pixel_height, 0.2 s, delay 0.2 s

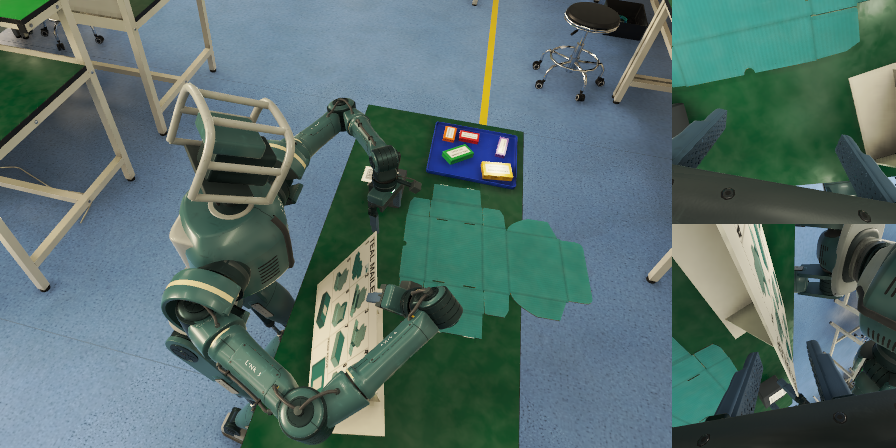R 125 912 567, -40 76 52, -87 -49 5, 46. L 172 1034 931, 13 99 -4, -57 4 -82, 110. Base. Camera 1215, 2 76 65, 100 -3 0

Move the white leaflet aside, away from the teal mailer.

R370303252500500500484 L385214182 B500500500
